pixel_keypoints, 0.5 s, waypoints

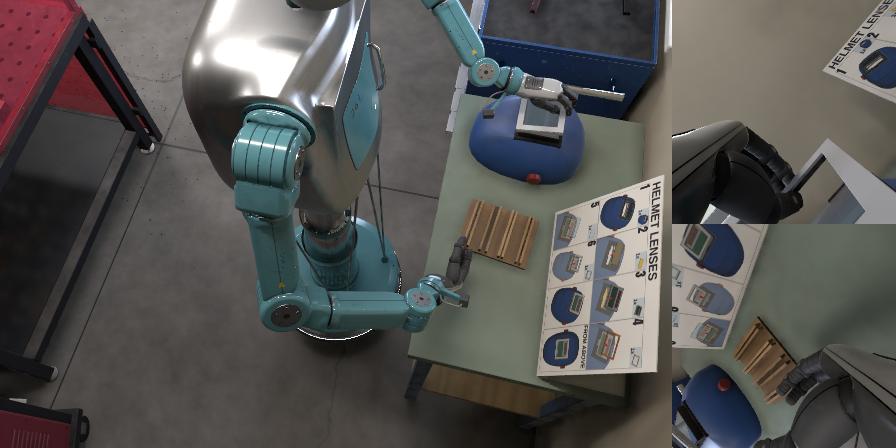R 288 53 1324, 41 -87 28, 32 42 85, 50, tips 15 14 125, 21 80 125, 4 79 125. L 551 -273 1423, 72 38 58, -64 4 77, 1, tips 15 -38 123, 21 -55 124, 4 -54 124. Base. Camera 2244, -6 -40 -91

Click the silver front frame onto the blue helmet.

R607606500624523498628544502t500500500i500500500m500500500 L700294504723334502728332506t499491497i499507497m500508496
